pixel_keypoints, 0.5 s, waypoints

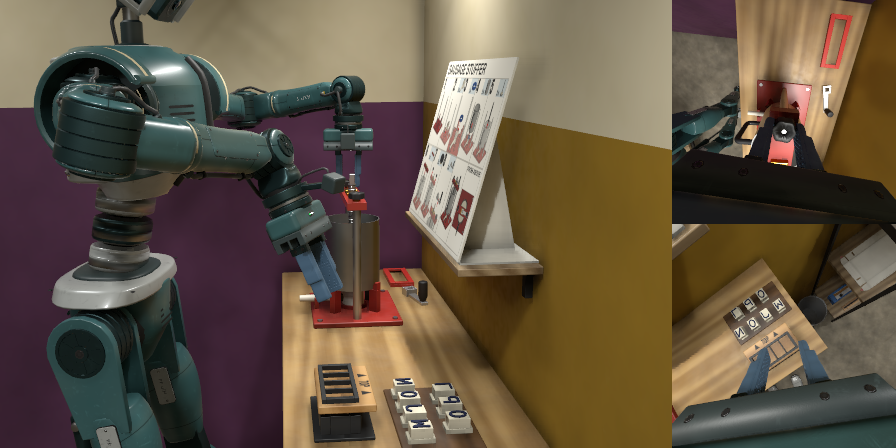R -12 91 1063, 41 91 5, -32 19 -93, 40. L 29 -98 1709, 1 98 19, 100 0 -6, 28. Base. Camera 1326, -1 -98 -20

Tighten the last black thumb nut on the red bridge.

R456479500 L511357500520435498503435502 B500500500
